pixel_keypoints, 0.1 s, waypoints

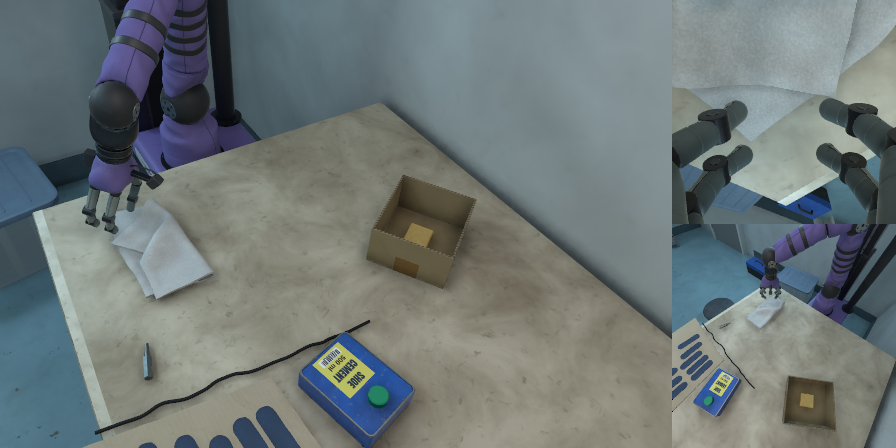R -430 -20 1038, -29 68 68, -20 65 -74, 49, tips 18 -32 147, 18 32 147, -18 32 147, -18 -32 147. Camera 801, 8 -70 -71

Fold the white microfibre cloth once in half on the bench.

R278417502285471499269502504t500499500i500500500m500500500r500500500
